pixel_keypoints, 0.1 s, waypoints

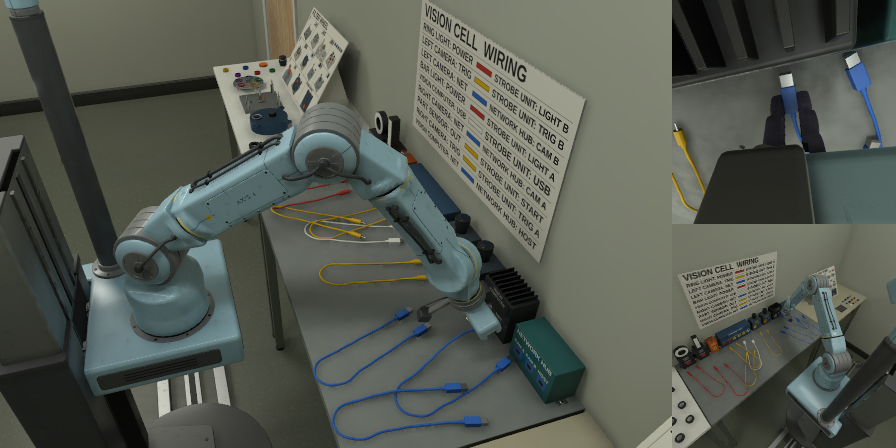R 288 196 1093, 42 64 64, 29 58 -77, 14. Base. Camera 863, -1 -80 -61

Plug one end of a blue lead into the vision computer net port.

R627593500640639496645649505 B500499500
